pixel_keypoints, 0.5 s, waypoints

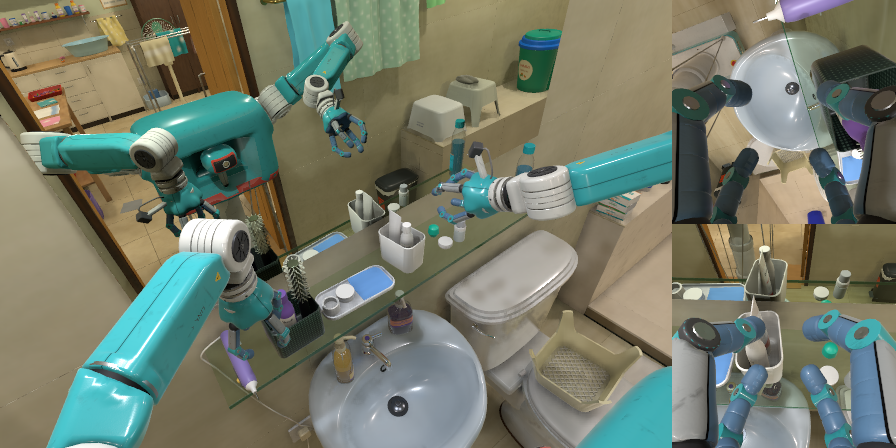R 227 -55 767, -46 -3 88, 83 33 45, 40, tips 0 -26 123, 26 0 123, 0 27 123, -27 0 123. L -123 182 627, 15 73 67, -87 -23 44, 61, tips 0 38 123, 37 0 123, 0 -37 123, -37 0 123. Camera 679, -12 -78 -62

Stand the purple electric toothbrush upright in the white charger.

R658455500598449498620467502t500500500i500500500m500500500r500500500 L390605521388674491438660552t500500500i501500500m500499500r499500500
